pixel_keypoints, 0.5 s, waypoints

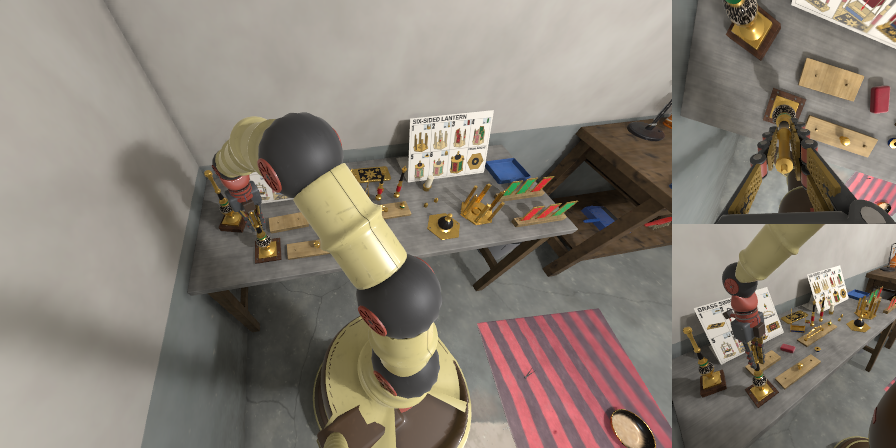R -283 2 890, 0 58 82, 85 -43 31, 19. Camera 916, 0 -58 -81

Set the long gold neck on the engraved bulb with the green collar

R410467499417497510423502489
